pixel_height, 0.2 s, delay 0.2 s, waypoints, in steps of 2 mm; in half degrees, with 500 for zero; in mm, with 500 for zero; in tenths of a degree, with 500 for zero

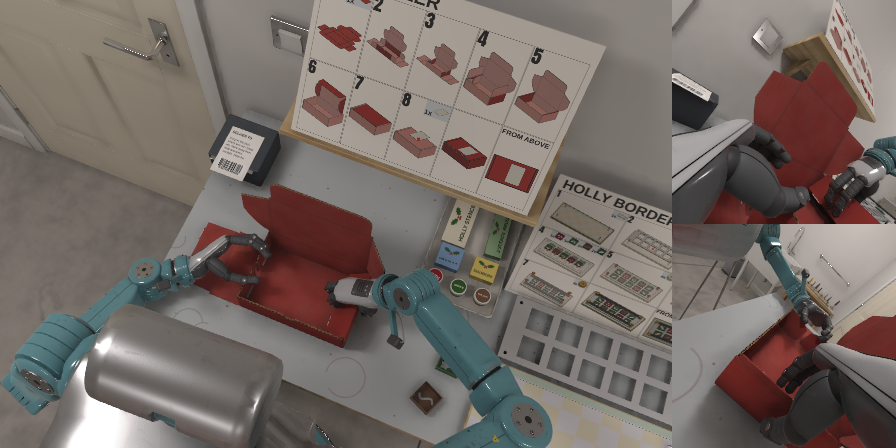R 33 1376 397, -2 100 1, -92 -3 38, 44, tips 15 18 124, 21 75 126, 4 78 125. L -154 1346 470, 93 10 -36, -38 19 -91, 40, tips 20 -23 124, 21 -76 125, 5 -79 125. Base. Camera 2281, 0 92 39, 100 0 0

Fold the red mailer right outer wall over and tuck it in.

R351306451499500499489t500507499i500495500m500497499 L257268466500500500504t495505500i500500501m500501500 B500500500
